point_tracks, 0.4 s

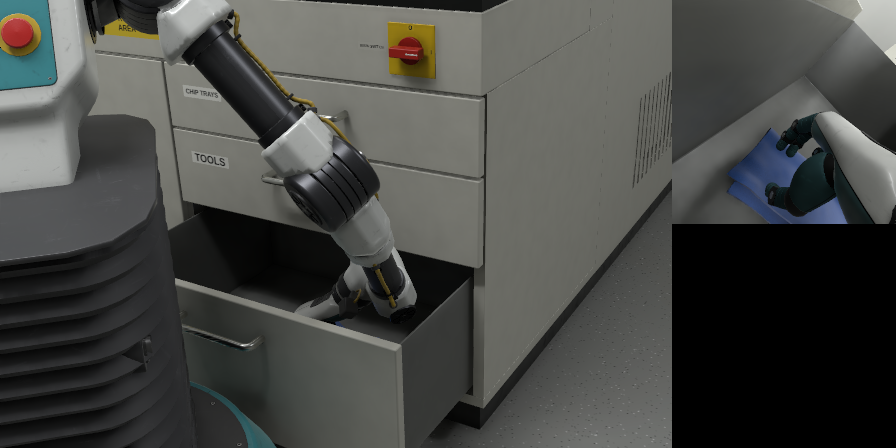R -40 236 1505, -1 91 41, -96 -13 26, 41, tips 15 19 124, 24 75 125, 6 75 125, -10 40 65, -21 39 59. Camera 1030, -6 -91 -41
0: (311.3, 300.5, 1.456)
1: (328.3, 366.0, 1.496)
2: (294.0, 359.7, 1.513)
3: (0.015, 0.019, 0.124)
4: (0.024, 0.075, 0.125)
5: (0.006, 0.075, 0.125)
6: (-0.010, 0.040, 0.065)
7: (-0.021, 0.039, 0.059)

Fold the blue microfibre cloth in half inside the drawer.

0: (312.6, 319.8, 1.467)
1: (333.0, 384.1, 1.506)
2: (295.8, 379.2, 1.522)
3: (0.015, 0.016, 0.124)
4: (0.024, 0.077, 0.125)
5: (0.006, 0.077, 0.125)
7: (-0.021, 0.040, 0.059)
